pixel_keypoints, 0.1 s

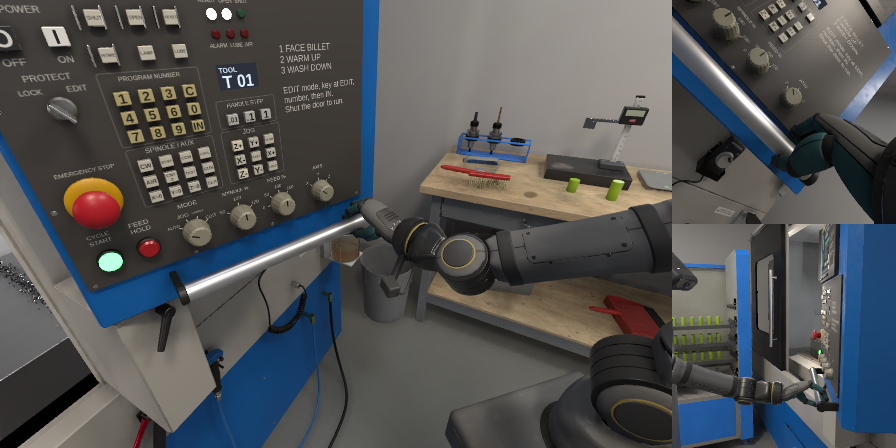R 29 7 570, -44 25 86, -40 -91 6, 3, tips 14 36 103, 18 52 105, 3 50 105. Camera 1465, -3 -86 -51

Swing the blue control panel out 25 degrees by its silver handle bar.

R559479472521515480517501479t504530482i499476489m501490495
